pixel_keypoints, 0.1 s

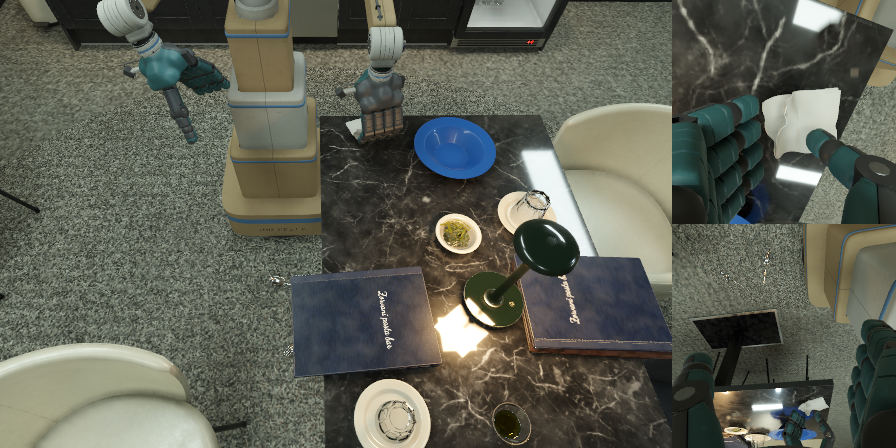R -356 -305 1046, 35 52 78, 11 -85 51, 156, tips 0 -96 181, 43 93 184, 14 93 184, -14 93 184, -43 93 184. L 103 -289 1152, -4 48 88, -33 -84 44, 50, tips 0 39 180, 43 -37 184, 14 -37 184, -14 -37 184, -43 -37 184. Camera 1630, 2 -51 -86

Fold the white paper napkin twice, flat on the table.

R334270500t500500500i500500500m500500500r500500500l500500500 L542315501530338504539370510t500503500i500498500m500498500r500498500l500498500
